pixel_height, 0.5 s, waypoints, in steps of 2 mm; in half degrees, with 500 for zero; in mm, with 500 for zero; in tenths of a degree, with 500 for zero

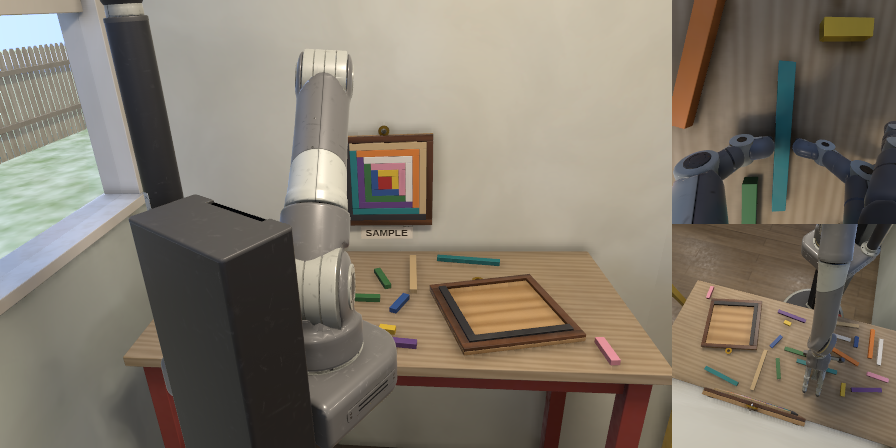R -96 710 1205, -13 99 11, 14 -9 99, 21, tips 0 -24 158, 30 125 157, 0 21 160, -30 125 157. Base. Camera 1573, -3 40 92, 100 6 0

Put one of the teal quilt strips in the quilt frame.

R317285431499501500486t500506500i500500500m500491500r500499501 B500500500
